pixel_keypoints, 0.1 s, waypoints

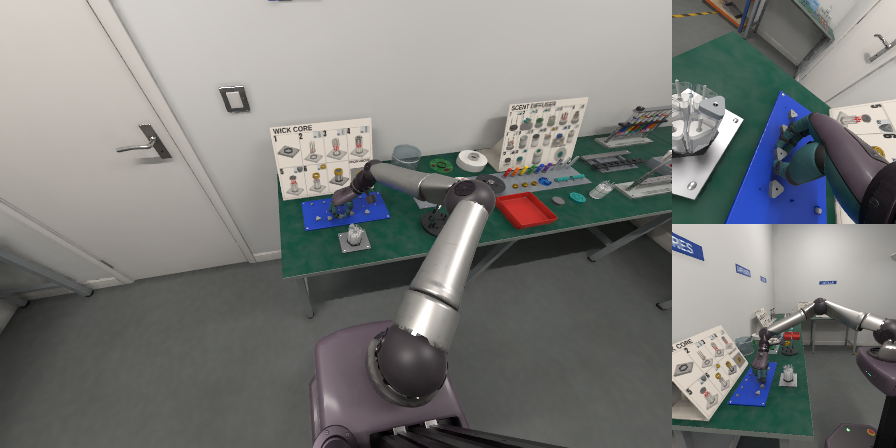R 23 -37 937, 0 62 78, -99 8 -6, 15, tips 15 32 124, 23 62 125, 6 62 125, -10 40 61, -22 40 55. Base. Head -9 52. Camera 1517, 0 -62 -79

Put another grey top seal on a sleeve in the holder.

R505452495507484495502485496t500503499i500498499m500498499r500501499l500500500 B500499501
